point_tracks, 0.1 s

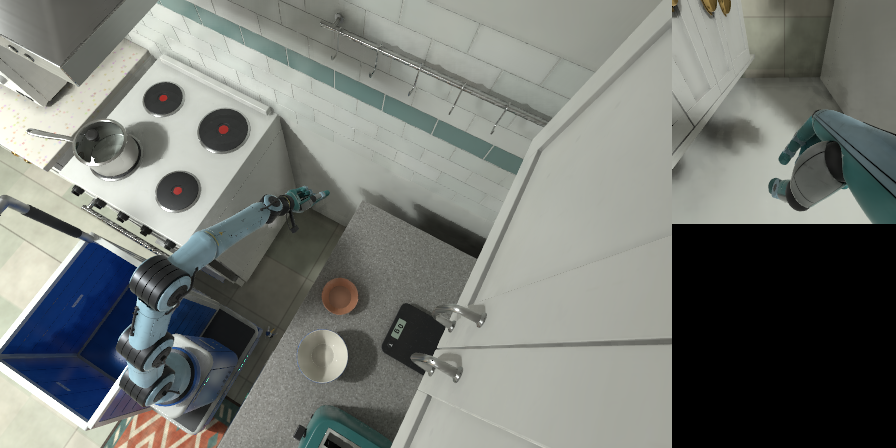R -45 -108 1462, 87 -40 28, -25 14 96, 12, tips 18 34 148, 18 76 149, 8 52 88, -12 48 79, -26 46 71. Camera 2174, 0 -31 -95
0: (294.1, 206.6, 1.428)
1: (323.9, 193.2, 1.447)
2: (322.0, 195.0, 1.477)
3: (0.018, 0.034, 0.148)
4: (0.018, 0.076, 0.149)
5: (0.008, 0.052, 0.088)
6: (-0.012, 0.048, 0.079)
7: (-0.026, 0.046, 0.071)

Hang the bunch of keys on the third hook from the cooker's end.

0: (292.0, 216.3, 1.474)
1: (321.8, 206.4, 1.502)
2: (319.4, 208.6, 1.533)
4: (0.018, 0.077, 0.149)
6: (-0.012, 0.048, 0.078)
7: (-0.025, 0.046, 0.071)
